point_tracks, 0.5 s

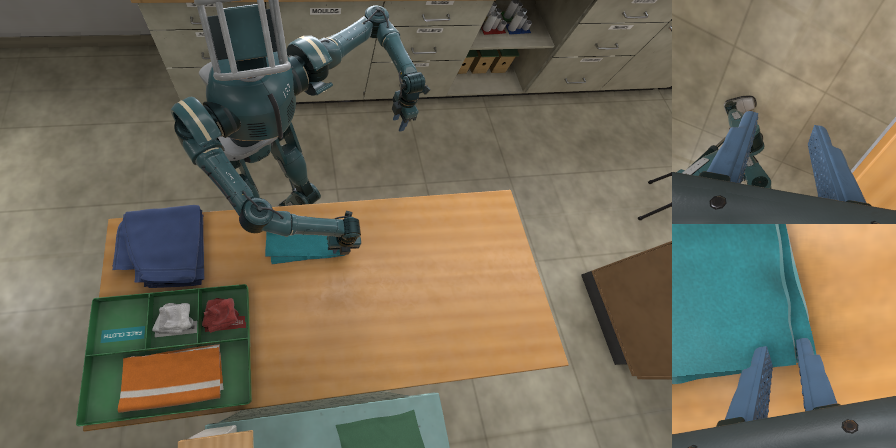R 11 96 1368, -17 39 91, 98 -4 20, 22. L 243 -390 1430, -8 39 92, 35 87 -34, 44. Base. Camera 1323, 8 -38 -92
0: (344.2, 237.5, 1.259)
1: (332.4, 249.3, 1.364)
2: (343.7, 248.6, 1.372)
10: (406.0, 100.4, 1.320)
11: (401.5, 128.4, 1.419)
12: (394.7, 115.4, 1.441)
base: (0.000, 0.000, 0.000)

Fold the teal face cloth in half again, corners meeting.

0: (343.8, 238.2, 1.265)
1: (332.2, 249.9, 1.370)
2: (343.4, 249.2, 1.378)
